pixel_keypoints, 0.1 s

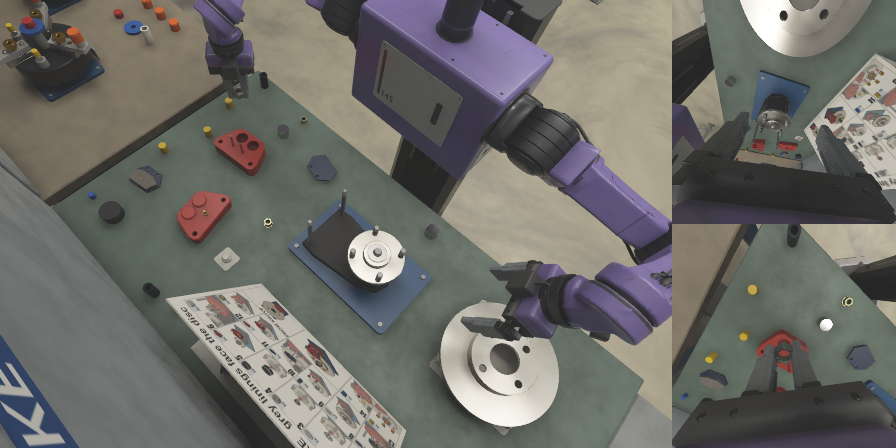R -229 -312 960, -5 43 90, 100 -5 8, 24. L 242 119 660, -43 14 89, -58 72 -38, 94. Base. Camera 888, 5 -44 -90

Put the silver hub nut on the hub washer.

R393246481396311481411307484 L715612500 B500500500
